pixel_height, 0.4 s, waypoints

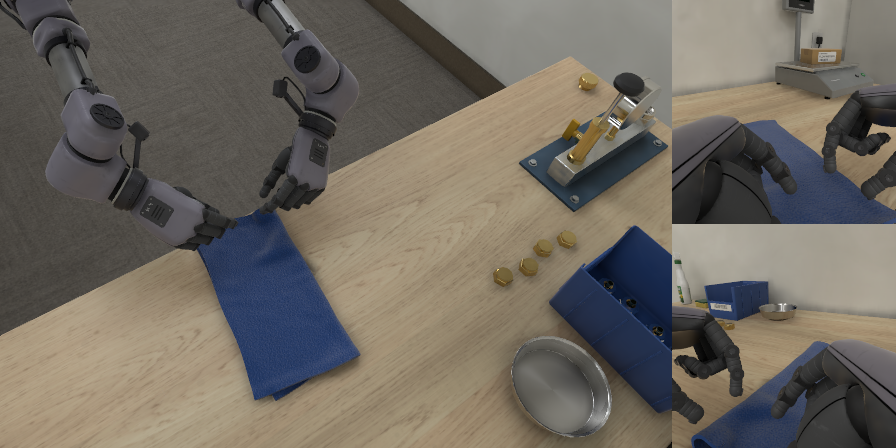R -123 691 477, 52 78 36, 71 -15 -69, 15, tips 15 25 124, 22 67 125, 5 44 74, -11 40 66, -27 38 60. L -50 689 520, -57 78 -26, -23 15 96, 16, tips 15 -25 125, 22 -68 126, 5 -44 75, -11 -40 66, -27 -38 59. Base. Camera 757, 8 82 57, 100 -10 0

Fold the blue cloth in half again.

R158247134504540516501t500500500i500500501m500499500r500501500l500500500 L342176136517460496501t500500500i500499500m500501500r500500499l500500500 B500500500
